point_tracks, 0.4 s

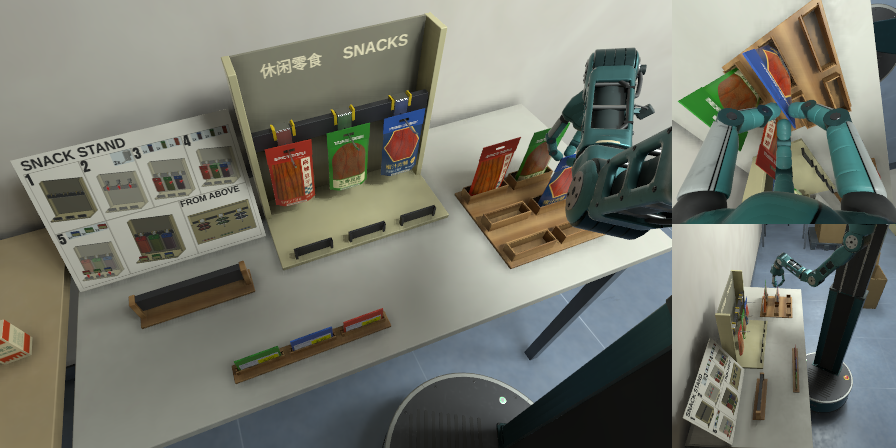R 492 -146 856, 3 62 79, -64 62 -46, 12, tips 0 -14 152, 13 7 151, -13 7 151. Base. Camera 765, -3 -62 -79
0: (592.6, 106.9, 0.762)
1: (569.0, 150.4, 0.864)
2: (563.2, 158.6, 0.849)
3: (0.000, -0.014, 0.152)
4: (0.013, 0.007, 0.151)
5: (-0.013, 0.007, 0.151)
base: (0.000, 0.000, 0.000)

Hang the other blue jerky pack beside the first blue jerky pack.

0: (591.5, 109.3, 0.766)
1: (567.5, 152.8, 0.866)
2: (562.7, 159.6, 0.854)
3: (0.000, -0.011, 0.151)
4: (0.008, 0.004, 0.150)
5: (-0.007, 0.004, 0.150)
